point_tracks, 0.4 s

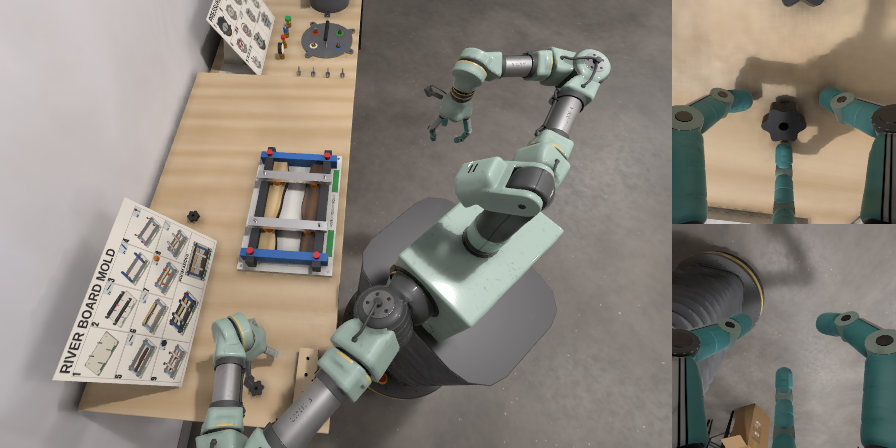R 339 -283 1054, 1 44 90, 91 -37 17, 64, tips 0 -40 147, 35 20 147, -35 20 146. L -216 337 931, 1 43 90, -76 59 -27, 65, tips 0 43 147, 34 -20 147, -34 -20 147. Base. Camera 1002, -1 -43 -90
0: (456.4, 102.4, 0.946)
1: (432.6, 136.0, 1.047)
2: (455.9, 127.3, 1.061)
3: (0.000, -0.040, 0.147)
4: (0.035, 0.020, 0.147)
5: (-0.035, 0.020, 0.146)
10: (245.0, 340.7, 0.823)
11: (243.1, 356.8, 0.919)
12: (268.8, 335.5, 0.943)
13: (0.000, 0.043, 0.147)
14: (0.034, -0.020, 0.147)
15: (-0.034, -0.020, 0.147)
base: (0.000, 0.000, 0.000)

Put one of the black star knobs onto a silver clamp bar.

0: (456.5, 102.4, 0.946)
1: (432.7, 136.1, 1.047)
2: (456.0, 127.3, 1.061)
3: (0.000, -0.041, 0.146)
5: (-0.035, 0.020, 0.147)
10: (245.1, 340.8, 0.824)
11: (246.7, 354.0, 0.923)
12: (265.4, 338.4, 0.940)
13: (0.000, 0.031, 0.145)
14: (0.020, -0.012, 0.143)
15: (-0.021, -0.012, 0.143)
